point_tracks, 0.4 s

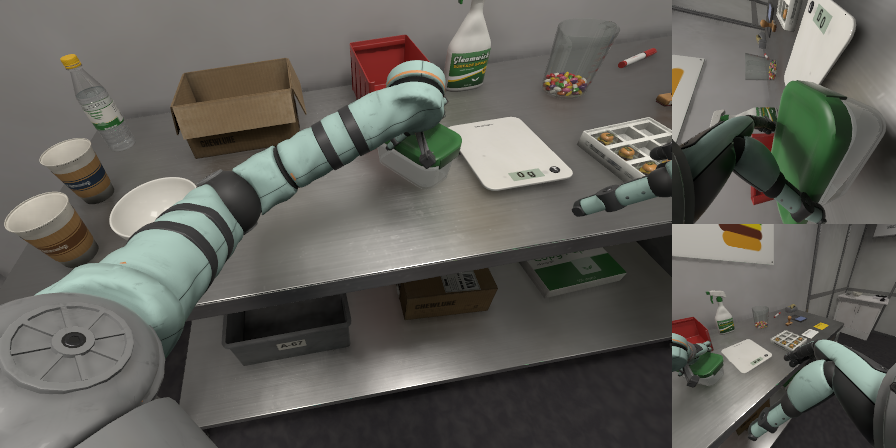R 228 -34 267, -27 10 96, 86 -42 28, 81, tips 13 -10 103, 18 89 104, 3 89 105. L 142 -175 650, -25 18 95, -78 54 -31, 81, tips 16 18 100, 20 -91 100, 4 -106 95. Camera 454, -8 -68 -73
0: (925.3, 118.2, 0.152)
1: (586.8, 205.5, 0.252)
2: (667.7, 156.1, 0.281)
3: (0.013, -0.010, 0.103)
4: (0.018, 0.089, 0.104)
5: (0.003, 0.089, 0.105)
10: (445.5, 96.3, 0.535)
11: (390.9, 142.8, 0.634)
12: (429.1, 118.3, 0.665)
13: (0.016, 0.018, 0.100)
14: (0.020, -0.091, 0.100)
15: (0.004, -0.106, 0.095)

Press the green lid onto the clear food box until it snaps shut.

0: (925.5, 118.6, 0.152)
1: (587.0, 205.6, 0.252)
2: (667.9, 156.1, 0.281)
10: (444.3, 103.9, 0.545)
11: (390.8, 148.5, 0.644)
12: (428.4, 124.0, 0.675)
13: (0.016, 0.012, 0.102)
14: (0.019, -0.084, 0.102)
15: (0.004, -0.105, 0.094)
